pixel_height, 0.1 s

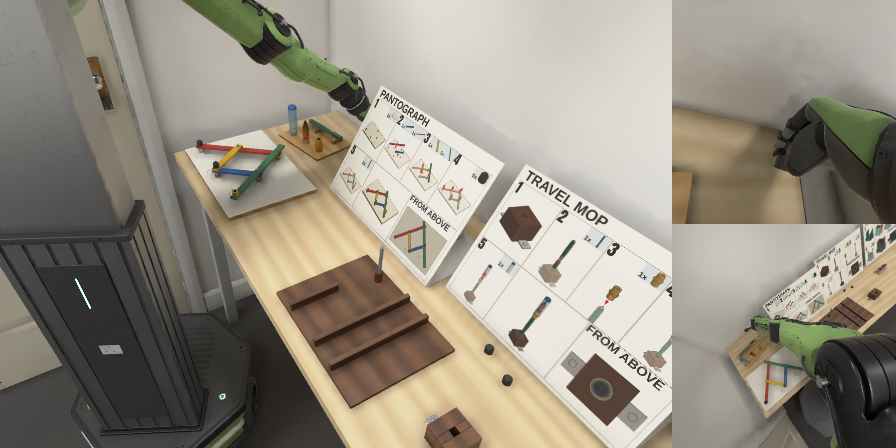R 119 704 1213, 1 100 0, 99 -1 10, 7, tips 15 33 124, 23 55 126, 6 56 125, -10 43 56. Base. Camera 755, 0 64 77, 100 0 0

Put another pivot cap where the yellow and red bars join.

R375143052499501500493t502519493i498488495m500492496r500500500 B500500500
